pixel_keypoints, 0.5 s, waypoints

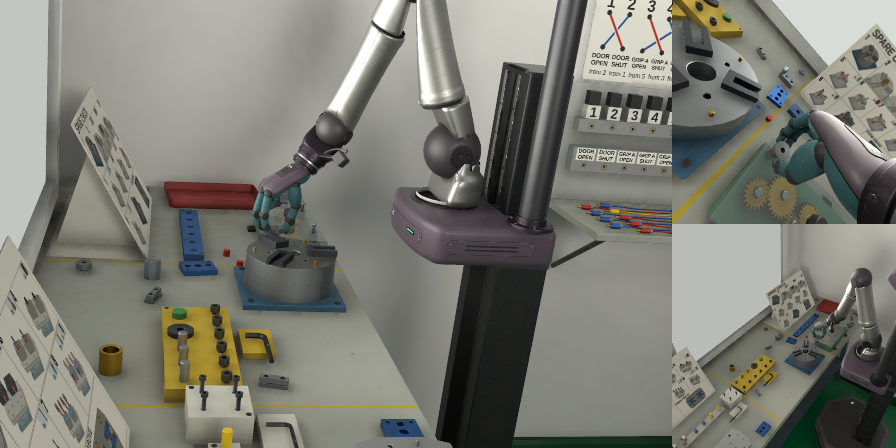R -122 8 1812, -11 95 30, -90 3 -43, 21, tips 15 29 123, 24 66 125, 6 65 125, -10 43 56, -22 42 51. Base. Camera 631, 11 -95 -30

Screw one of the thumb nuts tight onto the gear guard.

R446422500446506498434505503t502514496i499493498m500494497r500500500l501499501 B500500500
